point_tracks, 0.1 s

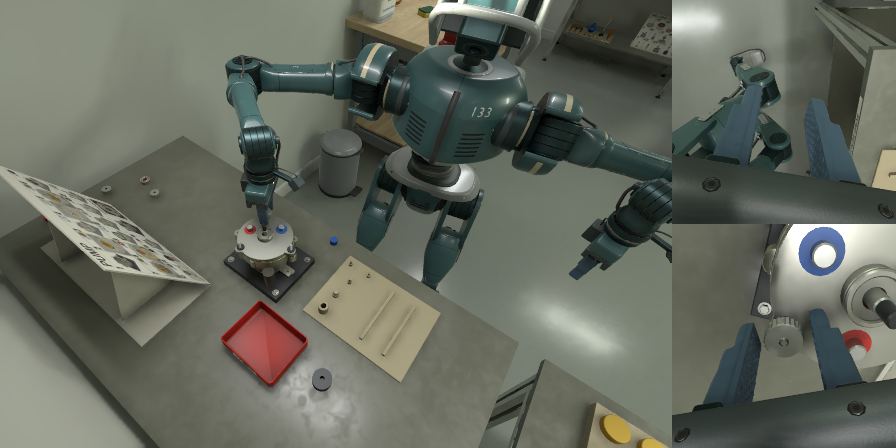R -169 -28 843, -7 63 77, -13 76 -63, 37. L 520 93 736, -6 62 78, -77 47 -44, 32. Base. Camera 777, 6 -63 -77
0: (260.8, 175.1, 0.750)
1: (268.3, 203.0, 0.861)
2: (262.4, 220.4, 0.825)
10: (620.2, 232.9, 0.642)
11: (574.8, 273.6, 0.725)
12: (586.2, 260.6, 0.747)
base: (0.000, 0.000, 0.000)

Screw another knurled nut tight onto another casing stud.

0: (260.5, 175.0, 0.750)
1: (268.2, 203.0, 0.861)
2: (262.2, 220.4, 0.825)
10: (620.4, 232.9, 0.642)
11: (575.0, 273.6, 0.724)
12: (586.4, 260.6, 0.747)
